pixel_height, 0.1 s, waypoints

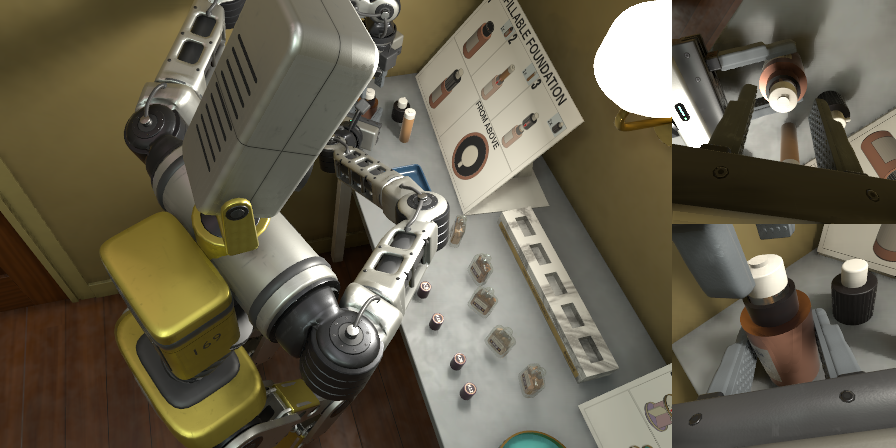R 121 905 916, 38 26 89, 92 0 -40, 45. L 121 832 912, 0 100 0, 73 0 69, 45. Base. Camera 943, 5 83 55, 100 -5 0

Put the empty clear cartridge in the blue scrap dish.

R366109038500500500490 L369091095500500500500 B500500500
